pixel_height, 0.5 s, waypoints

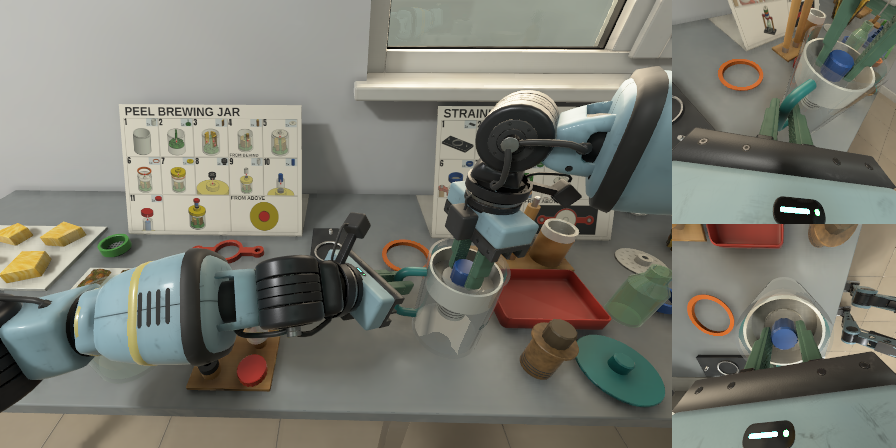R 189 324 312, 0 100 0, 22 0 -97, 33. L 99 362 323, 72 48 50, 57 0 -82, 14. Base. Camera 471, 0 61 79, 100 0 0

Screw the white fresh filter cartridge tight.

R464269147500506500527 L399283109501500500486 B500500500
